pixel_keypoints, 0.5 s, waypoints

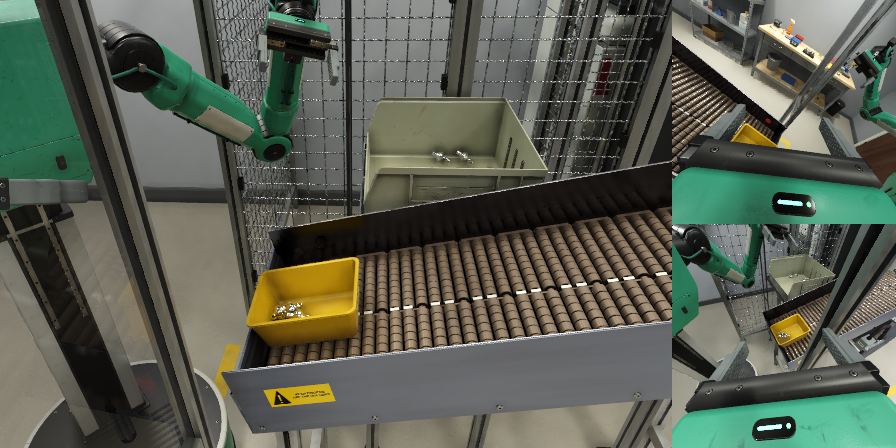R -295 -32 483, 47 -7 88, 88 3 -47, 110. L -62 -257 825, 8 81 -58, -95 -11 -28, 110. Camera 1568, -2 -83 -56

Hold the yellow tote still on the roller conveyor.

R096456543168453519228454550 L462217499433273503500291505
